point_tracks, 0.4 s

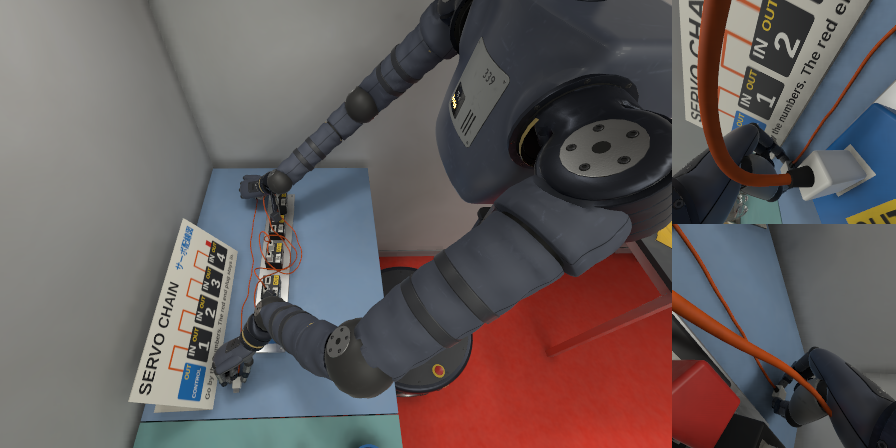R -275 -99 1087, -6 2 100, -100 4 -6, 6, tips 15 31 124, 16 60 126, 7 44 68, -10 40 60, -21 39 54. L -236 367 747, 2 92 40, 100 -5 7, 5, tips 15 -33 124, 15 -61 126, 7 -43 69, -10 -40 61, -21 -40 55. Base. Camera 1560, 2 -59 -81
0: (248.0, 190.1, 0.967)
1: (259.3, 194.2, 1.088)
2: (251.8, 194.5, 1.086)
3: (0.015, 0.031, 0.124)
4: (0.016, 0.060, 0.126)
5: (0.007, 0.044, 0.068)
6: (-0.010, 0.040, 0.060)
7: (-0.021, 0.039, 0.054)
10: (228.0, 338.3, 0.699)
11: (241.1, 376.6, 0.748)
12: (230.7, 377.5, 0.747)
13: (0.015, -0.033, 0.124)
14: (0.015, -0.061, 0.126)
15: (0.007, -0.043, 0.069)
16: (-0.010, -0.040, 0.061)
17: (-0.021, -0.040, 0.055)
base: (0.000, 0.000, 0.000)

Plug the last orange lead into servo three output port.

0: (247.3, 187.2, 0.957)
1: (258.1, 192.0, 1.077)
2: (252.2, 192.1, 1.076)
3: (0.017, 0.047, 0.119)
4: (0.018, 0.044, 0.120)
5: (0.007, 0.044, 0.063)
6: (-0.010, 0.041, 0.057)
7: (-0.021, 0.040, 0.052)
10: (226.6, 336.2, 0.690)
11: (239.1, 375.0, 0.739)
12: (230.5, 375.8, 0.738)
13: (0.016, -0.048, 0.119)
14: (0.018, -0.045, 0.120)
15: (0.007, -0.043, 0.064)
16: (-0.010, -0.040, 0.058)
17: (-0.021, -0.041, 0.052)
